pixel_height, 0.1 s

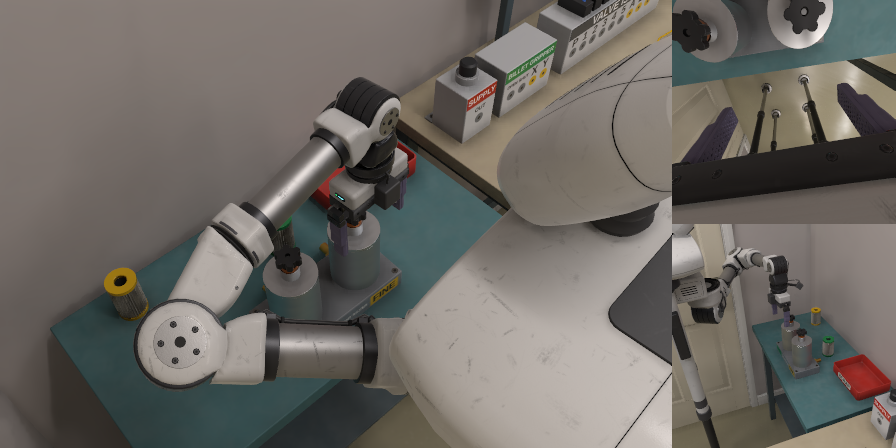R 16 815 657, 1 100 0, 70 0 71, 110. Base. Camera 1091, -3 78 63, 100 4 0

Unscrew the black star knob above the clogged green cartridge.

R361226271500500501500
